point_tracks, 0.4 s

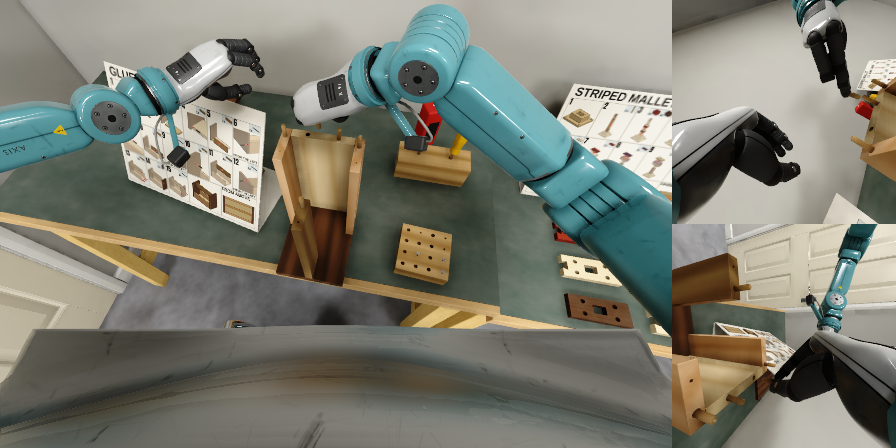R -31 -177 482, -13 -20 97, -98 18 -9, 0, tips 16 38 125, 16 56 127, 7 44 68. L -148 -250 505, 42 -26 87, -62 62 48, 21, tips 15 -29 124, 21 -65 126, 4 -65 126. Base. Head 0 62. Camera 1478, 0 -47 -88
0: (322.7, 100.3, 0.365)
1: (322.4, 114.6, 0.483)
2: (310.4, 116.4, 0.481)
3: (0.016, 0.038, 0.125)
4: (0.016, 0.056, 0.127)
5: (0.007, 0.044, 0.068)
10: (190.4, 62.9, 0.400)
11: (243.8, 88.2, 0.514)
12: (255.1, 67.9, 0.495)
13: (0.015, -0.029, 0.124)
14: (0.021, -0.065, 0.126)
15: (0.004, -0.065, 0.126)
base: (0.000, 0.000, 0.000)
head: (0.000, 1.084)

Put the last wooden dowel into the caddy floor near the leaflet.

0: (309.1, 100.2, 0.392)
1: (311.4, 114.0, 0.510)
2: (300.0, 115.7, 0.508)
3: (0.017, 0.045, 0.123)
4: (0.017, 0.048, 0.124)
5: (0.007, 0.044, 0.067)
10: (190.5, 63.0, 0.400)
11: (243.8, 88.3, 0.514)
12: (255.2, 67.9, 0.495)
